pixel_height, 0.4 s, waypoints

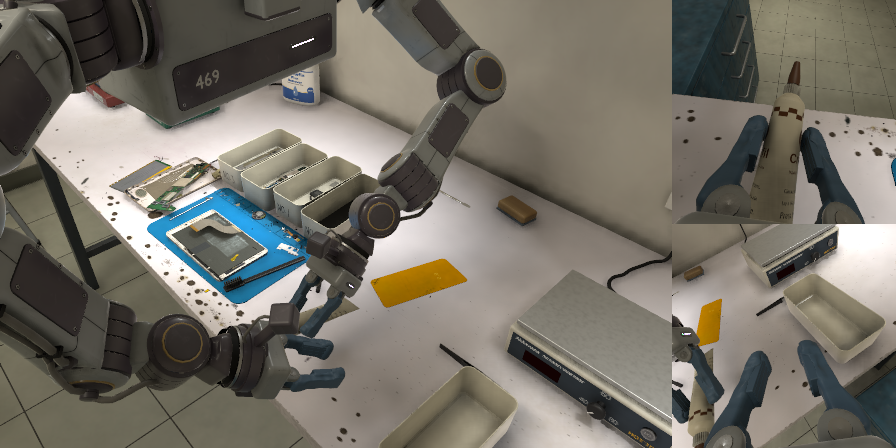R -12 510 390, 83 47 29, 32 0 -95, 25. L -48 574 514, -57 59 -56, -62 14 77, 29. Base. Camera 658, 0 62 79, 100 0 0

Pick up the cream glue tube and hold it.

R359323139507466485500 L375289104473482487495 B500500500
